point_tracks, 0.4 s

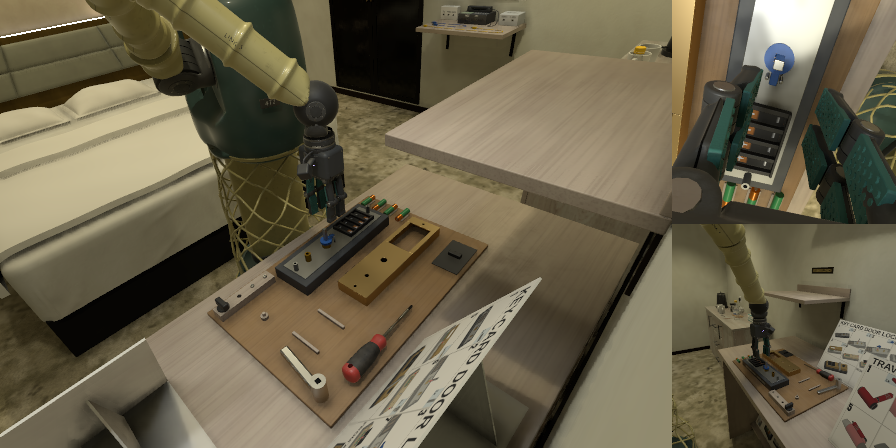R -21 -38 856, 8 82 57, -74 -34 58, 43. Base. Camera 620, -9 -79 -61
0: (320.4, 157.2, 0.787)
1: (336.0, 210.7, 0.838)
2: (315.6, 201.9, 0.875)
base: (0.000, 0.000, 0.000)

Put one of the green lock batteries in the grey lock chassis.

0: (342.7, 145.9, 0.866)
1: (363.7, 192.8, 0.920)
2: (330.4, 194.6, 0.930)
